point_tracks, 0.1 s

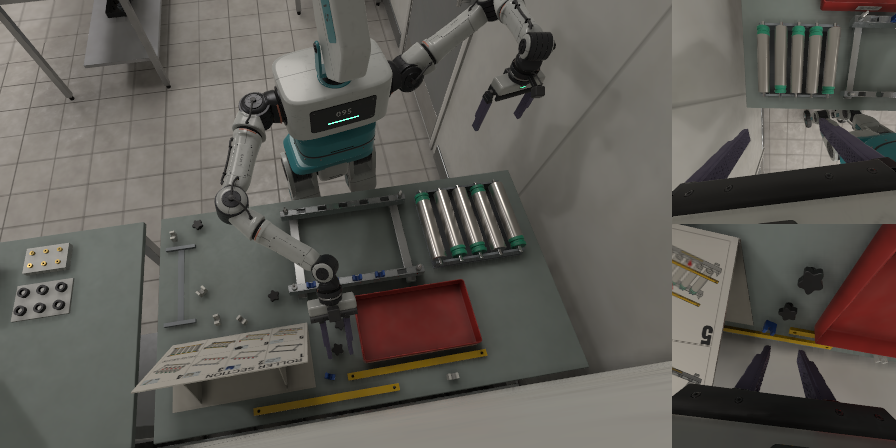R 11 360 1128, 15 94 31, 98 -19 9, 49. L 478 -310 1178, 1 44 90, -95 29 -13, 128. Base. Camera 2127, -1 -43 -90
0: (332.5, 313.2, 1.091)
1: (327.0, 352.7, 1.125)
2: (350.9, 347.4, 1.131)
10: (512.4, 88.4, 1.070)
11: (474.0, 124.9, 1.169)
12: (518.6, 111.9, 1.188)
base: (0.000, 0.000, 0.000)

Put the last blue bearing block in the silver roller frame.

0: (333.8, 326.4, 1.098)
1: (318.6, 366.3, 1.115)
2: (343.2, 368.4, 1.112)
10: (512.5, 88.5, 1.071)
11: (474.0, 125.0, 1.169)
12: (518.7, 112.1, 1.188)
